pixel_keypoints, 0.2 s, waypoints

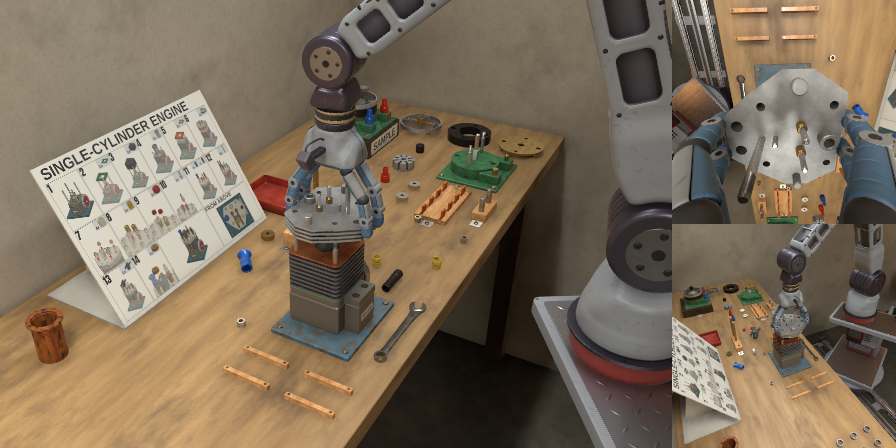R -3 -19 1086, -1 85 52, -87 -27 42, 118, tips 18 -67 148, 18 67 148, -18 66 148, -18 -67 147. Base. Camera 761, 0 -86 -52

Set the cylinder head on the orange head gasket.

R498384504532503507465472501t500539502i500441497m500441497r500559497
